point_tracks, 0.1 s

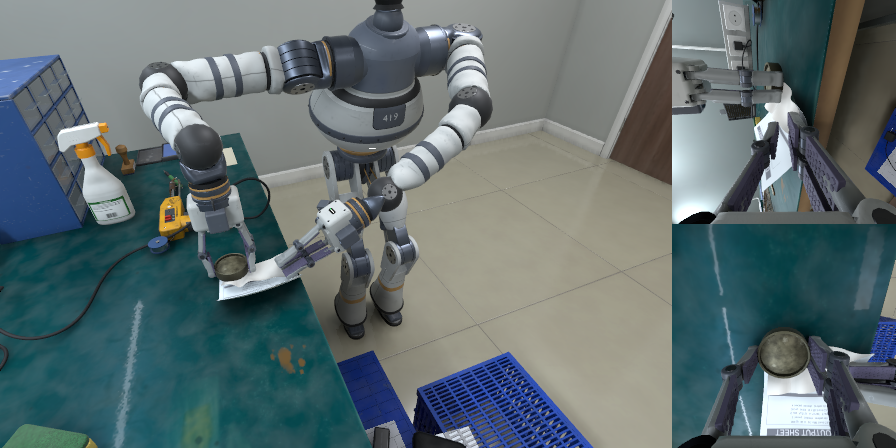R -199 74 688, 5 83 55, 95 -22 24, 60. L -91 72 683, -81 56 -15, 33 66 68, 13. Camera 480, -4 -81 -59
0: (214.6, 207.6, 0.622)
1: (207.7, 267.5, 0.678)
2: (250.9, 257.2, 0.697)
10: (338.4, 225.0, 0.701)
11: (290.0, 266.3, 0.694)
12: (282.6, 256.0, 0.672)

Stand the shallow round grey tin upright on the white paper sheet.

0: (214.6, 208.0, 0.623)
1: (210.2, 267.1, 0.680)
2: (248.2, 258.1, 0.697)
10: (338.1, 224.7, 0.701)
11: (289.8, 266.1, 0.694)
12: (282.2, 255.7, 0.672)
